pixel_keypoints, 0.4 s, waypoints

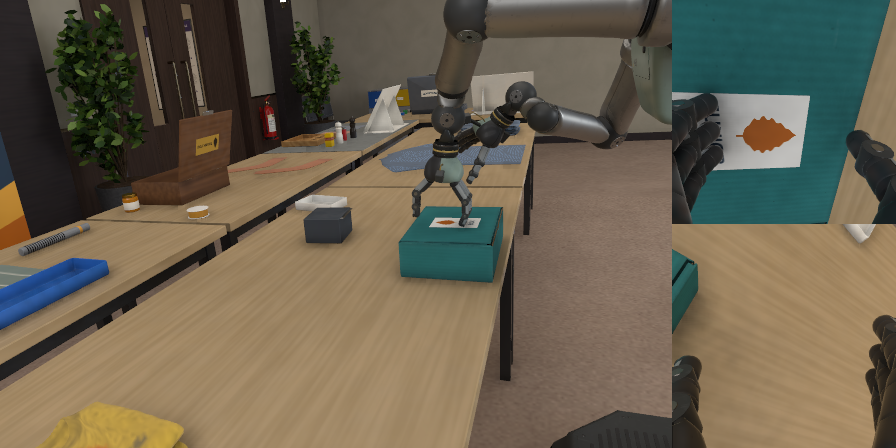R 365 -179 1445, -49 65 58, -10 -70 70, 126, tips 0 -76 145, 23 74 147, 0 74 147, -23 74 147. L 256 -24 1241, -1 94 34, -92 -14 35, 99, tips 0 59 145, 23 -57 146, 0 -58 146, -23 -57 147. Base. Camera 480, -9 -95 -30

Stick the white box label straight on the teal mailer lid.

R653358501t500500500i500500500m500500500r500500500 L607404500578469501629480499t500500500i500499500m500500500r500499500 B500500500
